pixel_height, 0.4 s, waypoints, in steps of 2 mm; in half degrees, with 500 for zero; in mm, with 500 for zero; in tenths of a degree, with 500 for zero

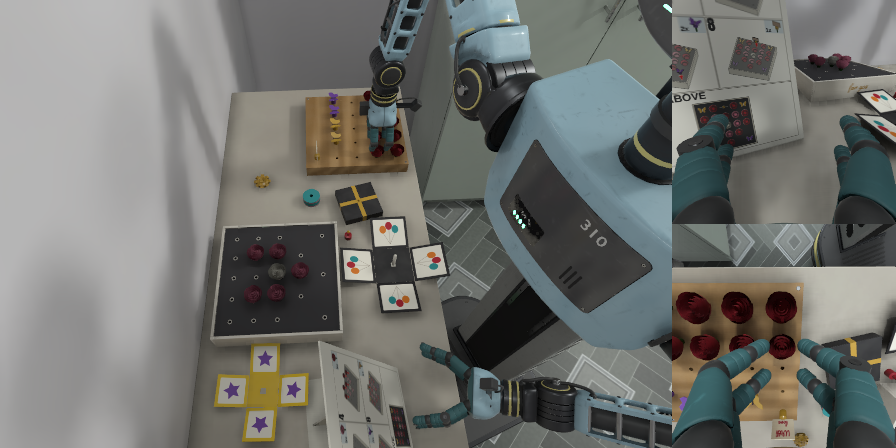R 104 784 739, 0 100 -1, 5 -1 -100, 28, tips 18 -22 131, 19 22 131, -19 22 131, -19 -22 131. L 163 826 154, -95 26 19, 20 0 98, 112, tips 19 66 131, 19 -66 131, -19 -66 131, -19 66 131. Base. Camera 1642, 0 85 53, 100 1 0

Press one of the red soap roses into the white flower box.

R378142423501500499501t500499501i500500500m500501500r500499500 L423385408500500500500t500500500i500500500m500500500 B500500500
